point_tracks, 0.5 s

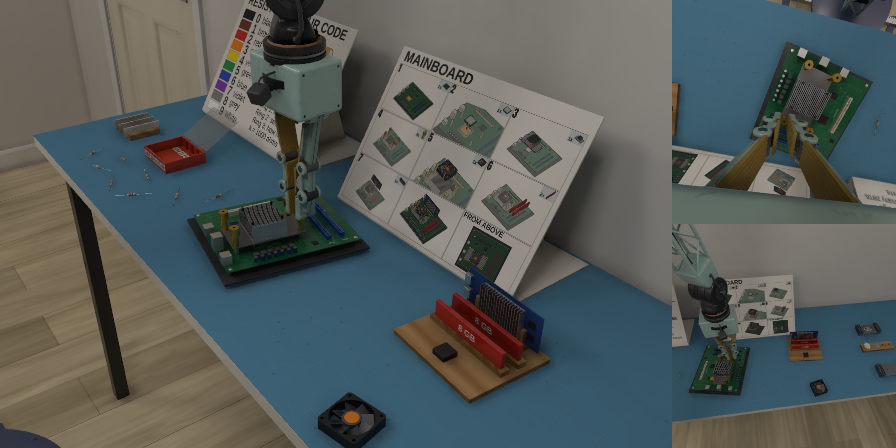R -58 -36 1120, 0 86 52, -65 -39 65, 13. Camera 632, 0 -86 -51
0: (296.6, 131.2, 1.058)
1: (305.3, 204.1, 1.110)
2: (292.8, 196.6, 1.131)

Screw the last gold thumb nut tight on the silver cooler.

0: (296.6, 131.2, 1.058)
1: (308.3, 205.9, 1.105)
2: (290.0, 194.9, 1.136)
